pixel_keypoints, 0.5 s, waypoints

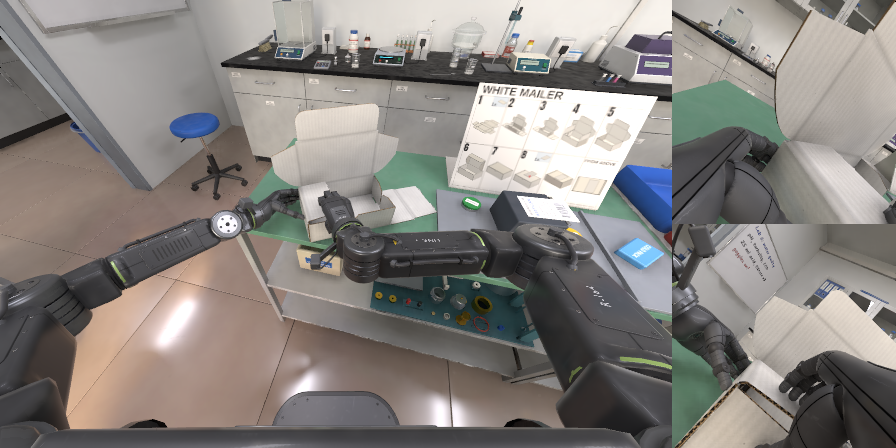R -24 -20 554, -19 9 98, -25 -97 5, 53, tips 13 7 104, 18 73 105, 3 73 105, -11 73 102, -24 75 92. L -96 -54 619, 96 12 27, 10 74 -66, 81, tips 13 9 104, 18 -90 104, 3 -89 105, -10 -90 102, -24 -88 86. Base. Head 0 48. Camera 1273, 0 -67 -75

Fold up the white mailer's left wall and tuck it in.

R497469536493510516487473533t500500500i500500500m500499501r500500500l500500500 L419460502465489502465452502t502499500i500502501m500500500r500500500l500500501 B500499500 E499500
